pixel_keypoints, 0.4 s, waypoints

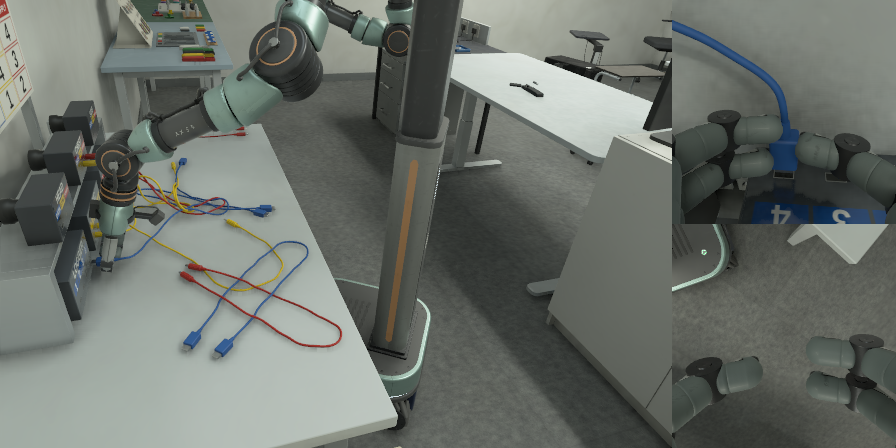R -135 -475 1521, -13 83 54, -83 -39 40, 24, tips 0 -21 130, 12 20 130, -12 20 131. L -438 73 899, -34 81 48, 24 57 -78, 9, tips 0 15 129, 12 -9 129, -12 -13 130. Base. Camera 580, 5 -85 -53

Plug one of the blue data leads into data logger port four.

R461225500t500500500i500500500m500501500 L273480497266561500267551493t500482487i500511492m500516491 B500500500
